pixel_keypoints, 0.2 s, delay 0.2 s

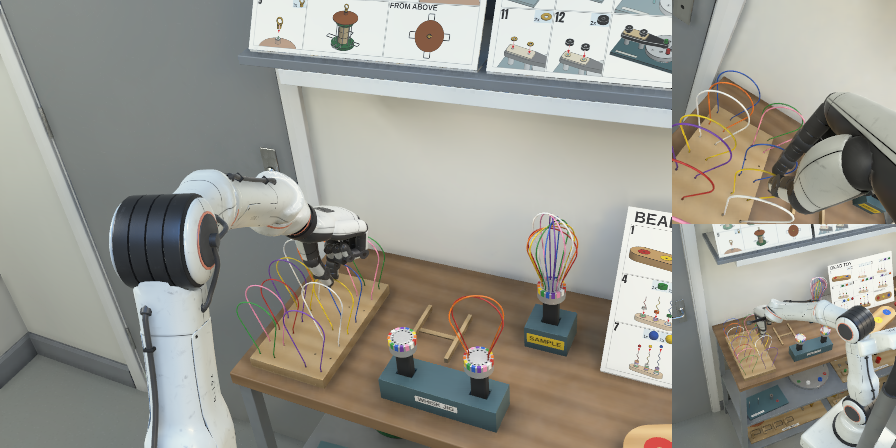R -9 95 1523, 14 80 58, 55 -55 63, 0, tips 21 55 177, 24 75 179, 9 62 100, -14 57 89, -30 56 81. Base. Camera 1098, -14 -81 -57

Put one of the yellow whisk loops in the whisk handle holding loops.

R483489495t500503499i500497499m500500500r500500500l500500501 B500500500
